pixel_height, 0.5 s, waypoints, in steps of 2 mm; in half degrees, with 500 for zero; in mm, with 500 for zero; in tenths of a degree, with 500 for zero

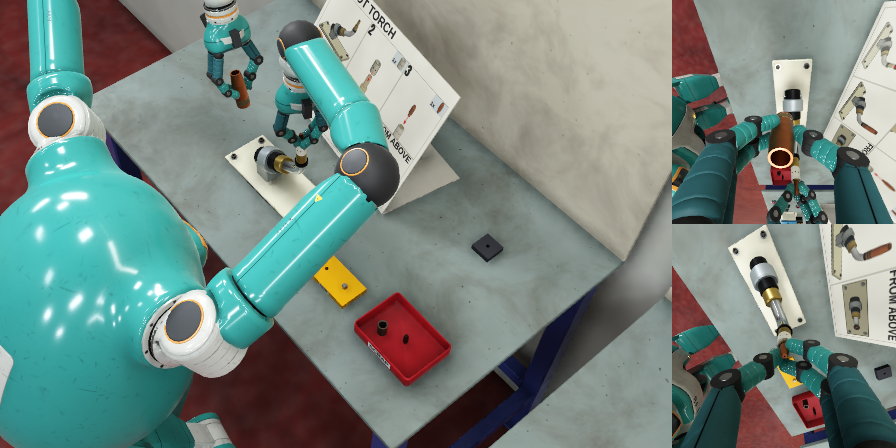R -38 1216 1067, 0 100 0, 96 0 30, 0, tips 0 -8 145, 12 10 147, -12 1 144. L -158 1206 1189, 15 97 -21, 82 0 57, 13, tips 0 16 145, 12 -12 146, -12 -16 146. Base. Camera 2233, 2 81 58, 100 -2 0

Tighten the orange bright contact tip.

R299138508499588499500t500512495i500489495m500498499 L239085514500500500487t500471484i500521490m500531483 B500500500
